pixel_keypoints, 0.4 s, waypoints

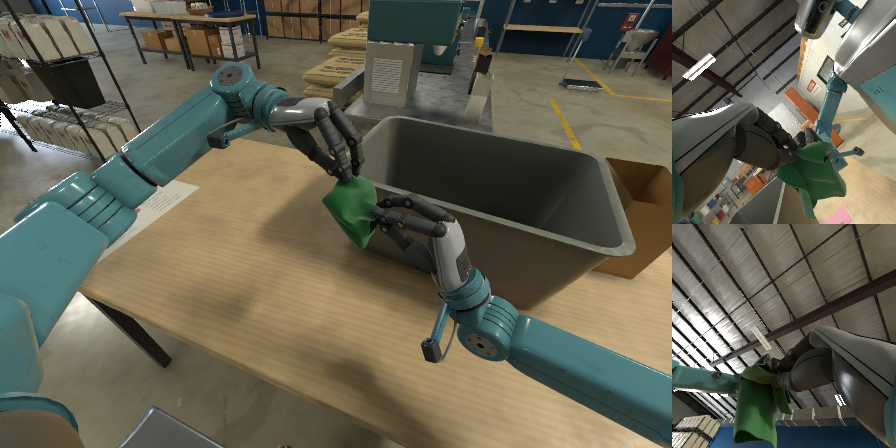R 62 -15 376, -79 -50 36, 10 -68 -72, 0, tips 15 39 126, 22 50 126, 4 49 126. L 14 -72 385, 59 79 17, -58 26 77, 0, tips 15 -40 125, 24 -52 126, 4 -51 125. Head 22 42. Camera 582, 0 -74 -67

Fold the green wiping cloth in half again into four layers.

R644522449550491504549473510t501522492i498488496m501494497 L455340555504444547513436549t503471486i495519491m501509495 E499500
